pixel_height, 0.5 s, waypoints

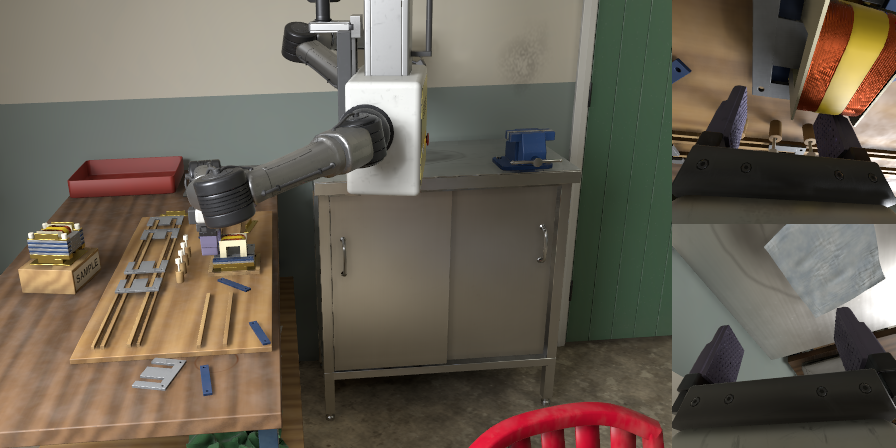R 176 421 2413, 0 100 0, -16 0 -99, 94. L -317 640 1617, 0 100 0, 6 0 -100, 69. Base. Camera 703, -1 35 94, 100 2 0

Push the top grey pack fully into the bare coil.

L223245063499498500525 B500500500
